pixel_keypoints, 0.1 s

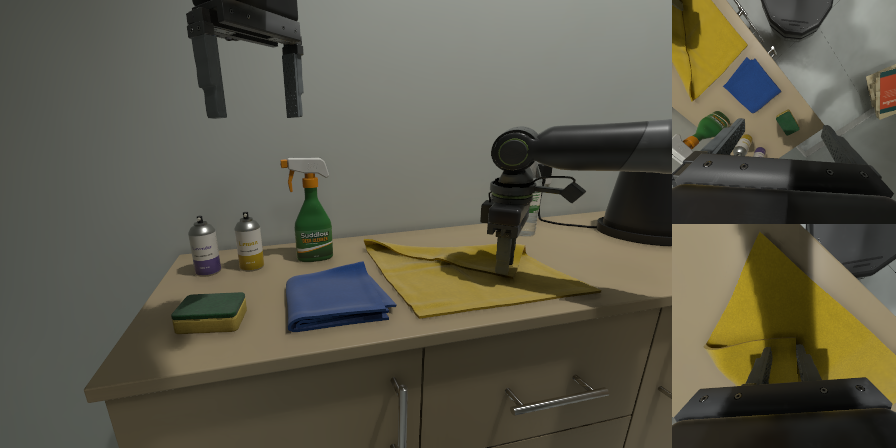R 314 72 614, 8 94 34, -60 32 -74, 34. L -88 -135 382, 4 96 29, -56 26 -79, 110. Camera 286, -4 -96 -29

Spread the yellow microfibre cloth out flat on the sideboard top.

R672472505669555504662572504 L411148499376323500460326500
